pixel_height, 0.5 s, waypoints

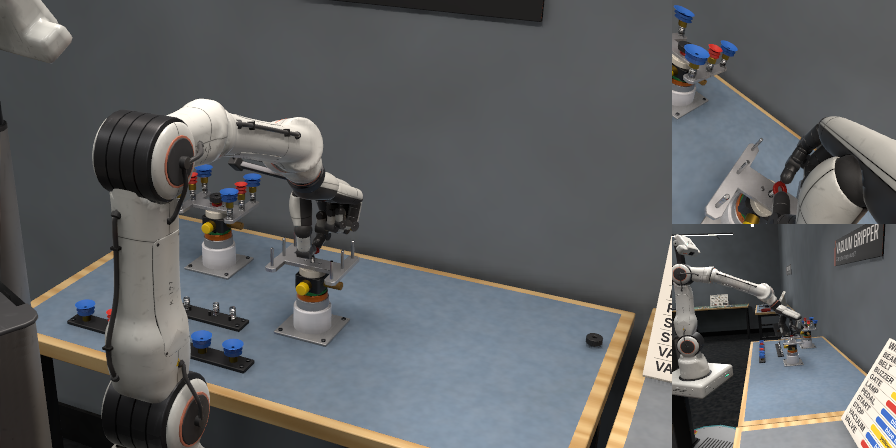R -25 756 1573, 1 100 2, 43 -2 90, 4, tips 25 47 155, 26 82 157, 9 63 92, -14 60 81, -31 59 74. Camera 917, 1 41 91, 100 -1 0

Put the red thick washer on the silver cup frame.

R314253157500500500496t501505498i501495498m500500500r500500500l501500500
